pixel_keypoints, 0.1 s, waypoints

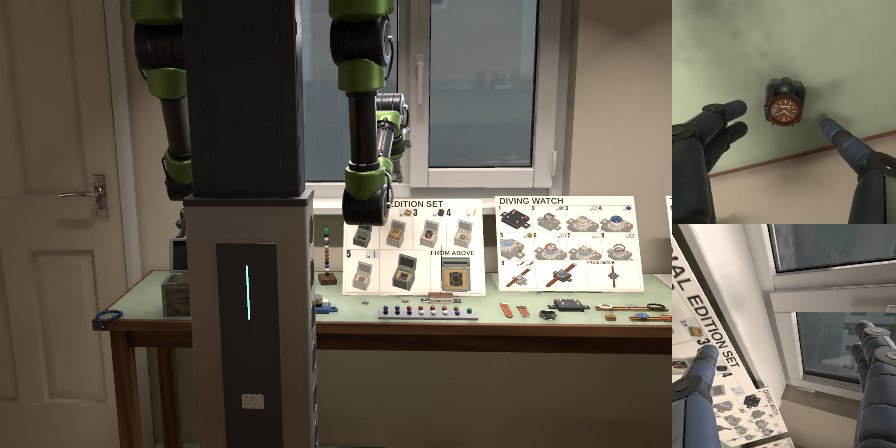R 194 -206 2070, 26 16 95, 9 -99 14, 126, tips 0 -75 146, 12 74 147, -12 74 147. L -449 98 2238, 1 98 21, -89 -8 45, 70, tips 0 44 145, 12 -44 147, -12 -43 146. Base. Camera 656, -2 -98 -21

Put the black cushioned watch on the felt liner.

R557379500562431500566359500i500500500m500500500 L357500502349553501370557504t500496500i500504500m500504500 B500501500
